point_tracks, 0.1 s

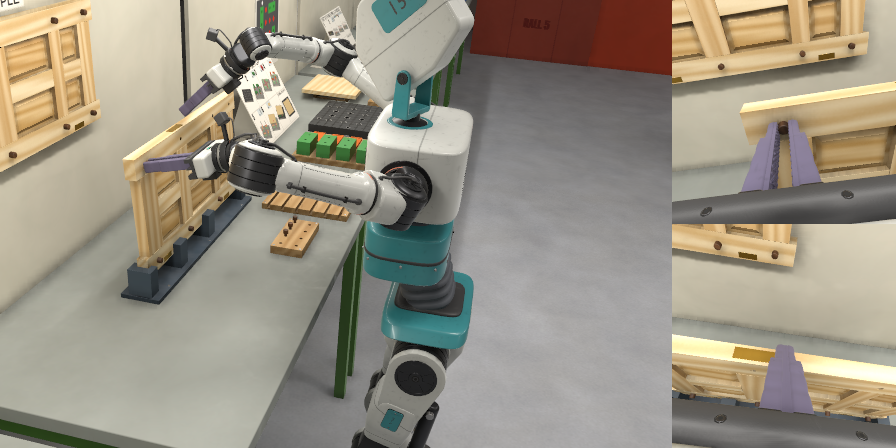R -376 -288 1759, -73 52 44, 23 -42 88, 0. L -418 -133 1593, -95 7 30, 24 -42 88, 13. Base. Camera 939, 6 -89 -45
0: (216.3, 78.9, 1.706)
1: (183.3, 109.3, 1.750)
2: (186.6, 107.1, 1.768)
10: (198.3, 158.8, 1.557)
11: (154.4, 161.8, 1.607)
12: (147.7, 166.7, 1.579)
base: (0.000, 0.000, 0.000)

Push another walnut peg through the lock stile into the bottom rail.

0: (215.8, 79.2, 1.707)
1: (182.9, 109.6, 1.751)
2: (186.2, 107.4, 1.769)
10: (198.9, 159.8, 1.557)
11: (153.8, 163.6, 1.602)
12: (149.6, 166.7, 1.585)
